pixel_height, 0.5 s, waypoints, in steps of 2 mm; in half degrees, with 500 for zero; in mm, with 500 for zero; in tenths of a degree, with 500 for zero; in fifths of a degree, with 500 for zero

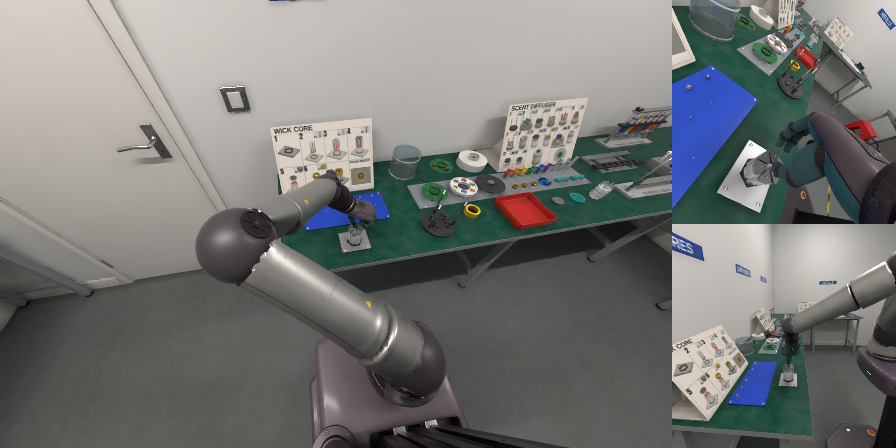R 87 625 495, 1 100 2, 98 -1 20, 22, tips 15 29 124, 24 66 126, 6 65 125, -10 41 65, -22 39 60. Base. Head -9 52. Camera 1517, 0 78 62, 100 0 0

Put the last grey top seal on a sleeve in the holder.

R356222449498497501542t500479500i500520499m500521500r500500500l500500500
